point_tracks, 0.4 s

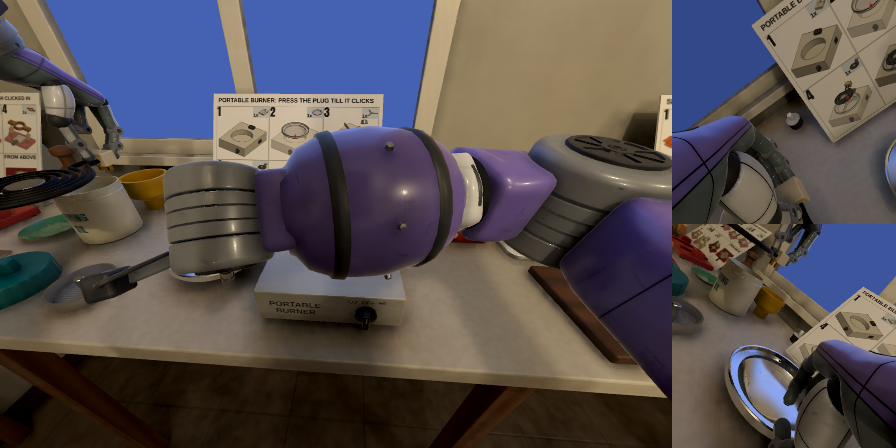R -177 59 355, -15 67 73, -49 -69 53, 7, tips 18 31 107, 18 63 108, 7 44 74, -10 40 66. L -402 -122 378, -1 91 42, -6 42 -91, 19, tips 15 -30 124, 23 -64 125, 7 -64 124, -10 -43 56. Base. Head 3 33. Camera 295, 0 -84 -54
0: (202.1, 205.5, 0.268)
1: (225.2, 267.4, 0.348)
2: (221.2, 253.9, 0.362)
3: (0.018, 0.031, 0.107)
4: (0.018, 0.063, 0.108)
5: (0.007, 0.044, 0.074)
6: (-0.010, 0.040, 0.066)
10: (60.7, 65.1, 0.327)
11: (84.1, 152.2, 0.360)
12: (108.0, 149.3, 0.396)
13: (0.015, -0.030, 0.124)
14: (0.023, -0.064, 0.125)
15: (0.007, -0.064, 0.124)
16: (-0.010, -0.043, 0.056)
base: (0.000, 0.000, 0.000)
head: (0.059, 0.572)

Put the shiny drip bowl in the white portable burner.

0: (208.6, 223.7, 0.283)
1: (229.3, 279.1, 0.362)
2: (225.3, 265.6, 0.377)
3: (0.017, 0.031, 0.107)
10: (61.2, 64.9, 0.328)
11: (89.1, 151.4, 0.367)
12: (104.0, 149.6, 0.389)
13: (0.017, -0.054, 0.115)
14: (0.022, -0.055, 0.123)
15: (0.006, -0.054, 0.121)
